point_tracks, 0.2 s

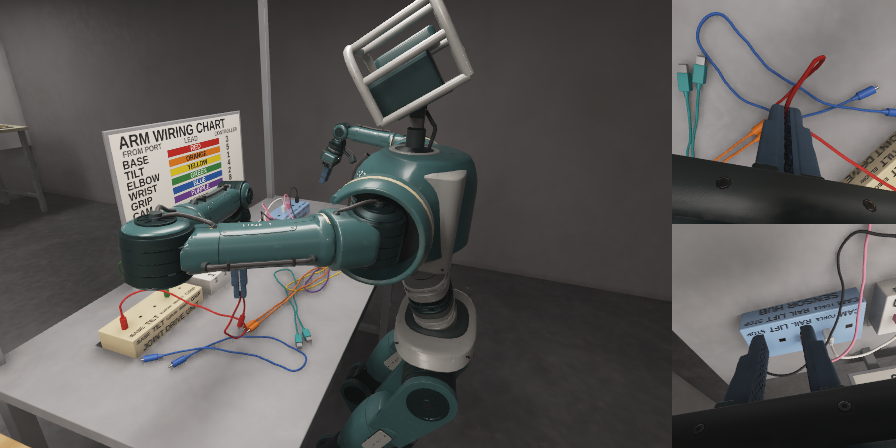R -48 -180 1473, -35 81 46, -33 35 -87, 30. L -208 146 792, 2 99 17, -98 5 -19, 3. Base. Camera 598, 3 -92 -39
0: (333.4, 151.5, 1.417)
1: (325.2, 176.9, 1.494)
2: (320.8, 179.9, 1.451)
10: (235.8, 236.3, 0.772)
11: (233.7, 291.0, 0.789)
12: (244.7, 290.1, 0.794)
base: (0.000, 0.000, 0.000)

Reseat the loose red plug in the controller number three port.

0: (333.4, 151.5, 1.417)
1: (325.2, 176.9, 1.494)
2: (320.7, 180.0, 1.451)
10: (232.8, 227.3, 0.810)
11: (228.6, 279.2, 0.829)
12: (237.4, 279.5, 0.829)
